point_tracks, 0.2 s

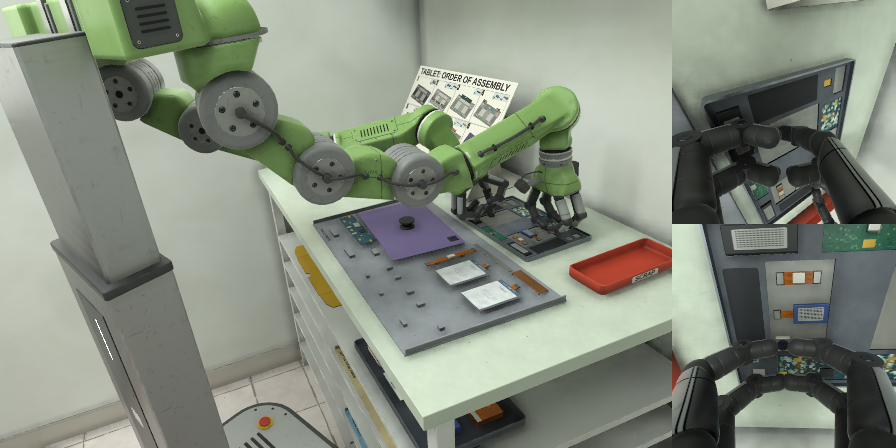R 457 9 1027, 19 87 45, -35 -36 86, 8, tips 19 -12 131, 18 11 132, -18 6 129, -18 -6 129. L 352 -27 1125, 61 71 35, 78 -62 -10, 0, tips 0 0 147, 18 -11 108, -18 -11 108, -18 11 109. Base. Camera 540, -12 -89 -45
0: (554.2, 174.6, 0.974)
1: (558.7, 229.8, 1.015)
2: (548.9, 224.9, 1.039)
3: (0.019, -0.012, 0.131)
4: (0.018, 0.011, 0.132)
5: (-0.018, 0.006, 0.129)
6: (-0.018, -0.006, 0.129)
10: (461.4, 172.3, 1.083)
11: (492.3, 208.6, 1.124)
12: (485.2, 214.1, 1.126)
13: (0.000, 0.000, 0.147)
14: (0.018, -0.011, 0.108)
15: (-0.018, -0.011, 0.108)
16: (-0.018, 0.011, 0.109)
base: (0.000, 0.000, 0.000)

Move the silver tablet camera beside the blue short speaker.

0: (555.1, 177.1, 0.977)
1: (557.8, 231.4, 1.022)
2: (550.8, 227.8, 1.039)
3: (0.019, -0.001, 0.124)
4: (0.018, -0.005, 0.121)
5: (-0.018, -0.007, 0.121)
6: (-0.018, 0.006, 0.122)
10: (461.4, 180.4, 1.092)
11: (490.9, 217.0, 1.134)
12: (483.8, 222.2, 1.136)
13: (0.003, 0.003, 0.150)
14: (0.018, -0.012, 0.108)
